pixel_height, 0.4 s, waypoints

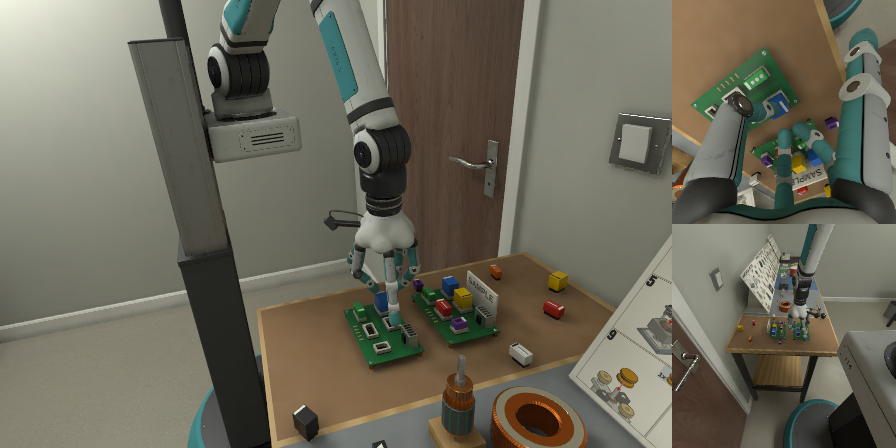R 63 386 596, 1 100 5, 95 -3 31, 24, tips 0 -23 146, 100 -33 140, 11 16 143, -10 15 146, -100 -32 140. Base. Camera 458, -3 40 92, 100 8 0

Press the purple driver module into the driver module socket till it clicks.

R418262069487513499508t500499501i513496489m504504503r496505501l487496490 B500500500
